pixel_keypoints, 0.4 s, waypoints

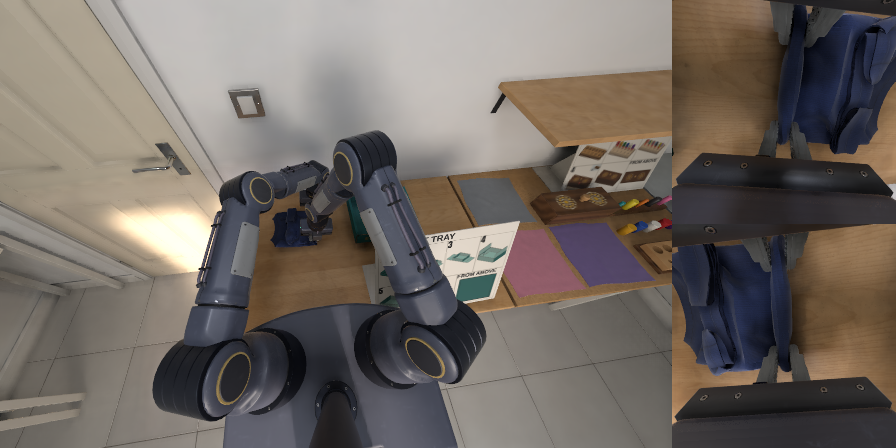R -85 53 896, -16 45 88, 98 -4 19, 16. L -97 -46 957, -14 57 81, -98 4 -20, 16. Base. Head -8 58. Camera 808, 0 -53 -85

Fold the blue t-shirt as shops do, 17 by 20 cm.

R479498500473519501479519499 L477454501472482502477483500 B500500500 E500500
